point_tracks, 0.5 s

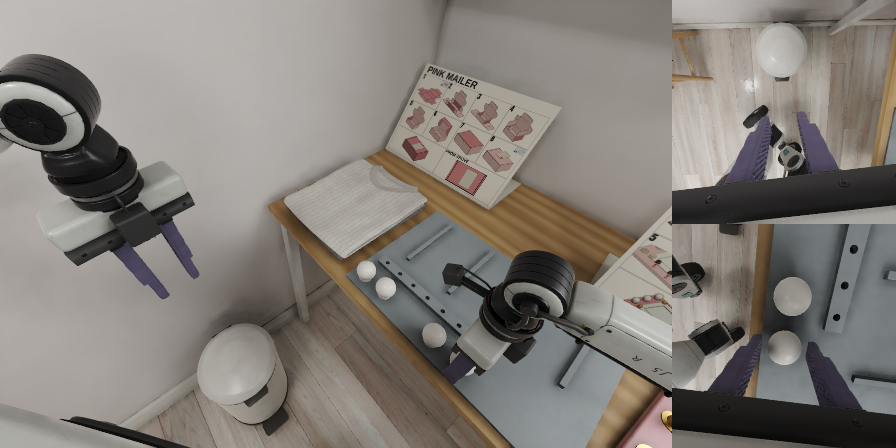R 230 247 518, 0 69 72, 78 -45 43, 60. L -236 80 423, 0 69 73, 69 -52 50, 36. Base. Camera 586, 0 -69 -73
0: (489.1, 333.0, 0.431)
1: (449.6, 375.7, 0.500)
2: (475.8, 346.3, 0.535)
10: (132.9, 220.8, 0.336)
11: (192.2, 266.1, 0.437)
12: (155.6, 289.5, 0.409)
base: (0.000, 0.000, 0.000)

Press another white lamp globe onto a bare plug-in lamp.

0: (488.0, 333.9, 0.434)
1: (450.2, 374.6, 0.506)
2: (473.6, 348.3, 0.537)
